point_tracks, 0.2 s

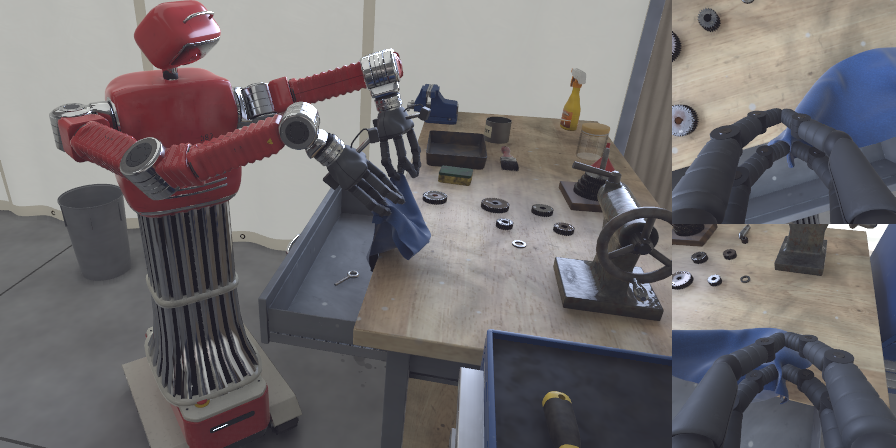R 110 -42 1043, 75 59 30, 0 45 -89, 0, tips 18 -4 148, 18 6 149, -18 4 146, -18 -12 147. L 163 -120 1216, 28 92 27, -53 38 -76, 0, tips 18 2 147, 18 -8 148, -18 -1 145, -18 15 146. Camera 744, 1 -89 -45
0: (345.4, 164.0, 1.007)
1: (389.8, 199.9, 1.051)
2: (390.7, 204.0, 1.034)
3: (0.018, -0.004, 0.148)
4: (0.018, 0.006, 0.149)
5: (-0.018, 0.004, 0.146)
6: (-0.018, -0.012, 0.147)
10: (392.4, 120.6, 1.184)
11: (403.5, 172.4, 1.208)
12: (407.2, 169.8, 1.223)
13: (0.018, 0.002, 0.147)
14: (0.018, -0.008, 0.148)
15: (-0.018, -0.001, 0.145)
16: (-0.018, 0.015, 0.146)

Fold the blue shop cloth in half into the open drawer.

0: (336.4, 155.0, 1.007)
1: (374.2, 197.3, 1.057)
2: (374.8, 201.3, 1.039)
3: (0.018, 0.014, 0.138)
4: (0.018, -0.022, 0.133)
5: (-0.018, -0.018, 0.134)
6: (-0.018, 0.011, 0.136)
10: (377.3, 118.0, 1.191)
11: (388.6, 169.6, 1.215)
12: (392.5, 167.0, 1.230)
13: (0.018, -0.015, 0.138)
14: (0.018, 0.018, 0.134)
15: (-0.018, 0.018, 0.135)
16: (-0.018, -0.005, 0.137)
